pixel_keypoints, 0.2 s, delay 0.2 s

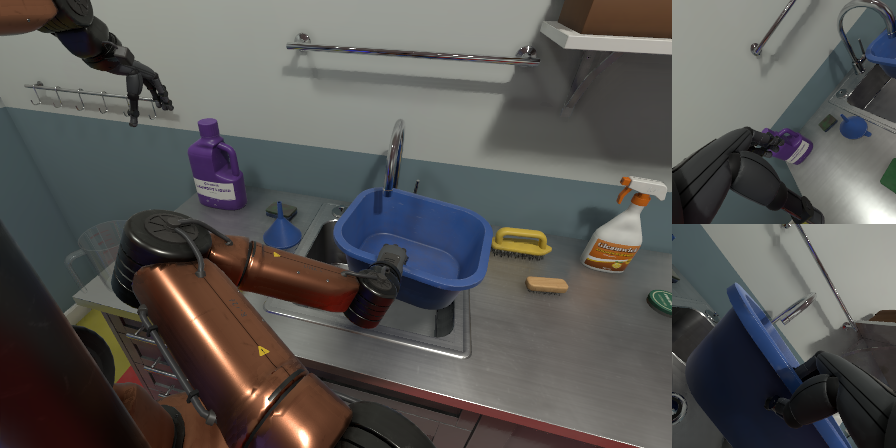R 116 96 759, 22 40 89, 33 -89 32, 0, tips 14 27 104, 18 38 104, 4 38 101, -11 38 101. L -359 -216 687, -1 81 58, -27 56 -78, 81, tips 13 10 103, 18 -89 104, 3 -89 105, -11 -90 102. Camera 1567, 1 -81 -58

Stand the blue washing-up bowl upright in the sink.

R540528522541560523543547523t504537480i497488494m500491494r501497498 L296231499
